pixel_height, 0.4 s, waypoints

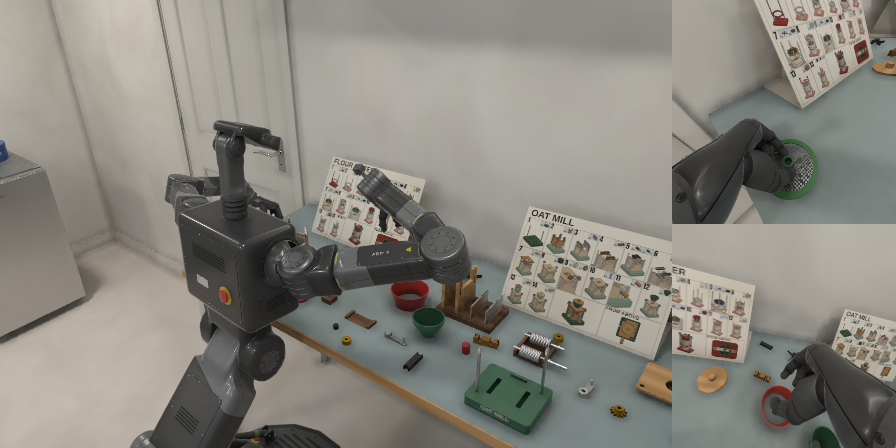R 115 729 1391, -17 94 29, 86 0 50, 18, tips 15 24 124, 15 70 126, 6 43 74, -10 40 66, -21 39 59. L -297 972 1893, 20 88 -43, -91 0 -42, 7, tips 16 -33 125, 16 -67 126, 6 -43 74, -10 -40 66, -22 -39 59. Base. Camera 991, -3 46 89, 100 6 0

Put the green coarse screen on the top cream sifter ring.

R391225262500500500501i500499499m500500500r500500499l500500500 L273225027501501500493t499494499i500506499m500500499r501500500l500500500 B499500500
